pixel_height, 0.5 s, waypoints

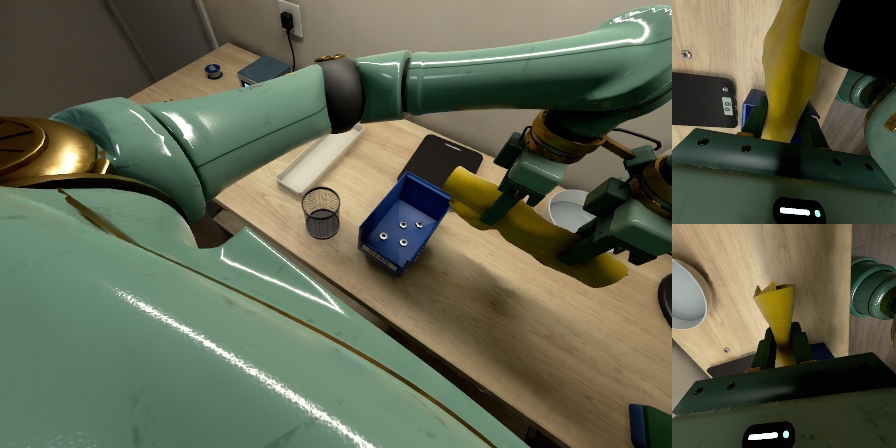R 346 346 156, -3 100 -4, -62 -5 -79, 22. L 255 344 229, -5 100 -7, -61 -8 -79, 41. Base. Head 38 60. Camera 544, 0 87 50, 100 0 0

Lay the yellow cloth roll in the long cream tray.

R572249197500500500497 L495206200500500500497 B499506500
